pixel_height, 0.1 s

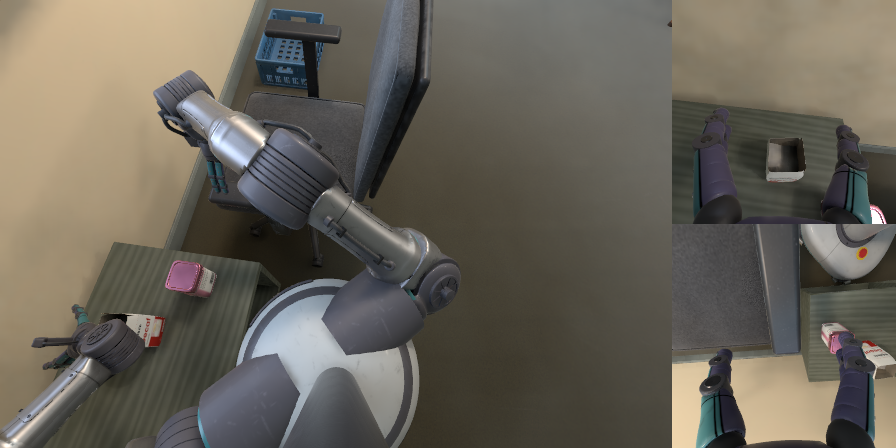R -209 497 311, 0 100 0, -14 0 -99, 83, tips 0 -50 96, 8 49 97, -8 49 97. L -494 577 5, -88 47 9, 10 0 100, 83, tips 0 50 96, 8 -49 97, -8 -49 97. Camera 867, 0 93 36, 100 0 0

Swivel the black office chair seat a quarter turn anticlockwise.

R230171351 L073336271
